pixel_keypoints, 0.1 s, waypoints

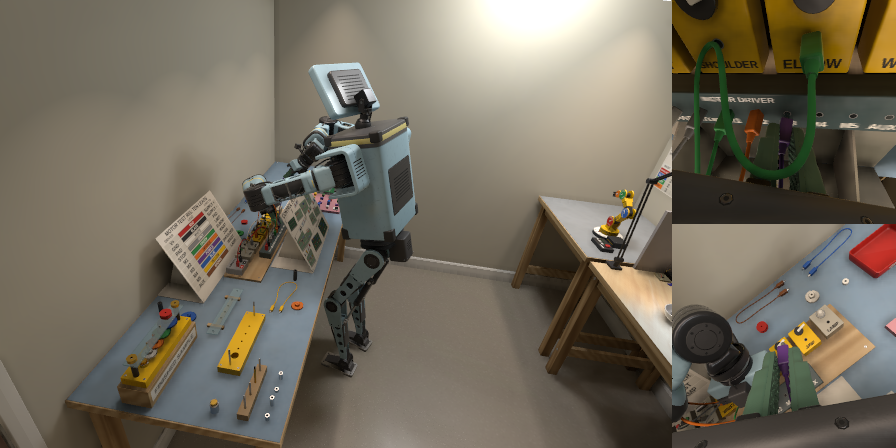R -238 -233 1814, -67 45 59, 54 -25 81, 11. L -285 -5 1827, 41 88 24, 43 -42 80, 11. Base. Camera 995, 8 -87 -49

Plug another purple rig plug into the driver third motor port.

R466407499450427503452427496 L431466501442497498441499504 B500500500
